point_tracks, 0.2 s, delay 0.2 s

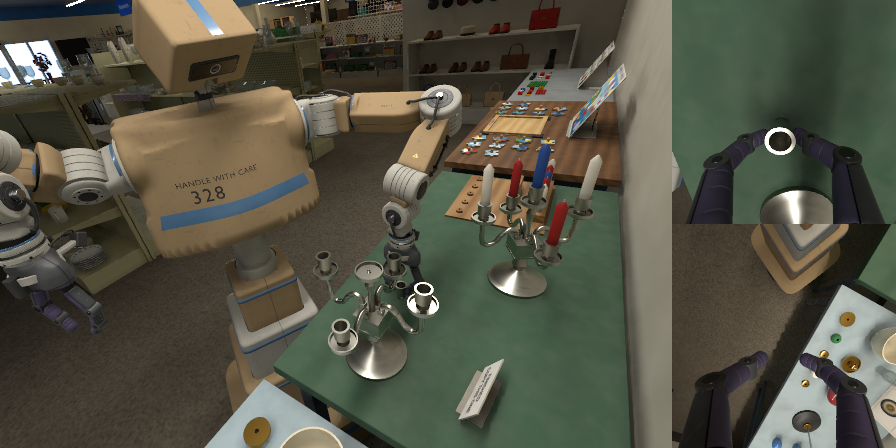R -424 169 541, 13 84 52, 97 0 -23, 36, tips 0 -27 146, 0 26 146. L 174 169 851, 12 84 53, 83 21 -52, 23, tips 0 16 145, 0 -23 146. Base. Camera 637, -12 -84 -53
0: (37.7, 269.2, 0.478)
1: (68.2, 323.2, 0.548)
2: (94.8, 325.6, 0.535)
3: (0.000, -0.027, 0.146)
4: (0.000, 0.026, 0.146)
10: (400.8, 250.9, 0.788)
11: (409.0, 289.9, 0.840)
12: (393.7, 284.8, 0.863)
13: (0.000, 0.016, 0.145)
14: (0.000, -0.023, 0.146)
base: (0.000, 0.000, 0.000)

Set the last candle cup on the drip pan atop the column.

0: (37.6, 269.3, 0.478)
1: (68.2, 323.1, 0.548)
2: (94.8, 325.5, 0.535)
4: (0.000, 0.027, 0.146)
10: (400.5, 245.9, 0.780)
11: (406.1, 284.7, 0.836)
12: (395.9, 281.3, 0.851)
13: (0.000, 0.000, 0.138)
14: (0.000, 0.001, 0.137)
